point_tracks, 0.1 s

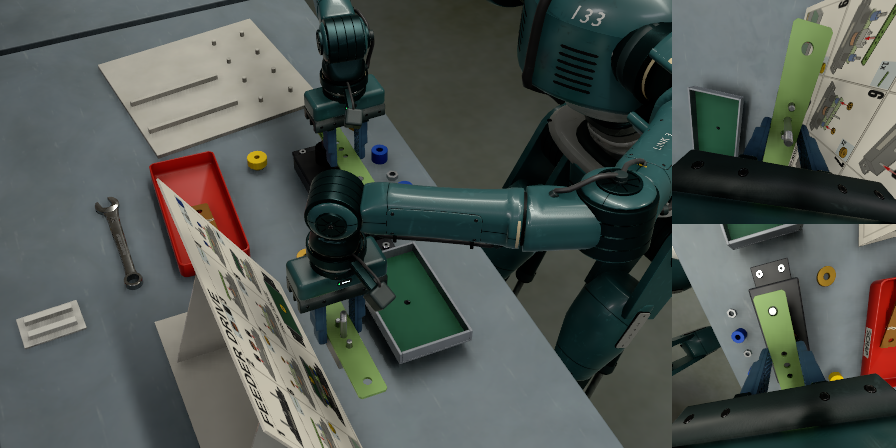R 15 -108 1574, 3 72 70, -93 28 -25, 35. L 2 128 1271, 2 72 70, -93 27 -26, 36. Base. Camera 1128, -2 -72 -69
0: (343.2, 89.2, 1.491)
1: (361.3, 147.8, 1.581)
2: (328.2, 157.1, 1.567)
10: (335.5, 259.1, 1.187)
11: (316.1, 332.7, 1.264)
12: (357.7, 319.3, 1.279)
base: (0.000, 0.000, 0.000)

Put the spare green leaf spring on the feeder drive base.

0: (343.2, 95.8, 1.499)
1: (350.8, 156.7, 1.585)
2: (338.8, 160.1, 1.580)
10: (335.5, 257.9, 1.187)
11: (319.8, 330.6, 1.264)
12: (354.2, 319.5, 1.276)
